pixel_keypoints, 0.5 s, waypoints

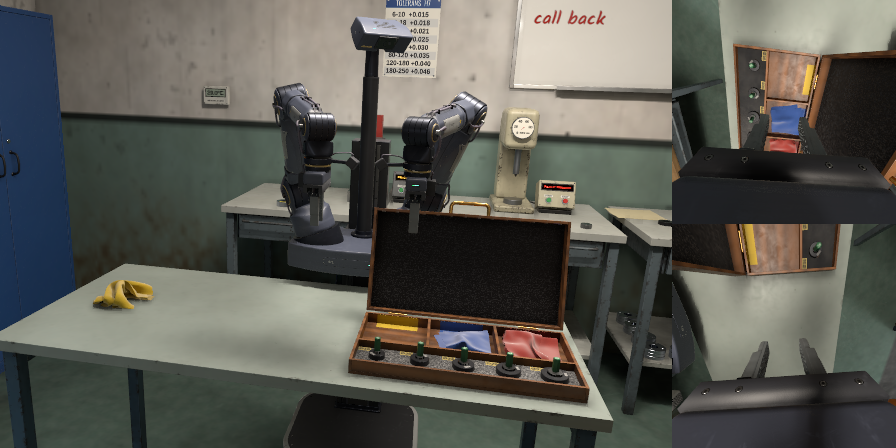R -48 -14 1379, -3 97 24, -16 23 -96, 43. L 187 4 1340, -4 97 24, 17 -23 96, 41. Base. Camera 636, 3 -97 -24

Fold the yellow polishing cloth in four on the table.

R480418500481486500476495500 L578427500575496500575505500 B482341465
